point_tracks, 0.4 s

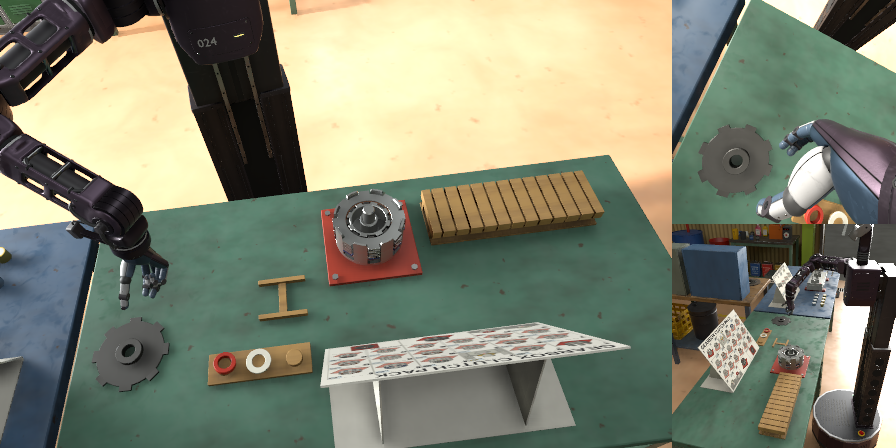R -366 135 891, -15 97 18, 21 -14 97, 61, tips 12 2 104, 20 76 106, 5 76 105, -9 34 55, -18 32 50. Base. Camera 912, -6 -58 -81
0: (141.9, 233.2, 0.870)
1: (122.9, 302.8, 0.851)
2: (149.7, 289.9, 0.930)
3: (0.012, 0.002, 0.104)
4: (0.020, 0.076, 0.106)
5: (0.005, 0.076, 0.105)
6: (-0.009, 0.034, 0.055)
7: (-0.018, 0.032, 0.050)
base: (0.000, 0.000, 0.000)

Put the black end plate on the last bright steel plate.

0: (145.3, 246.6, 0.854)
1: (115.9, 310.5, 0.859)
2: (151.5, 296.1, 0.930)
4: (0.020, 0.076, 0.105)
5: (0.005, 0.075, 0.105)
7: (-0.017, 0.032, 0.050)
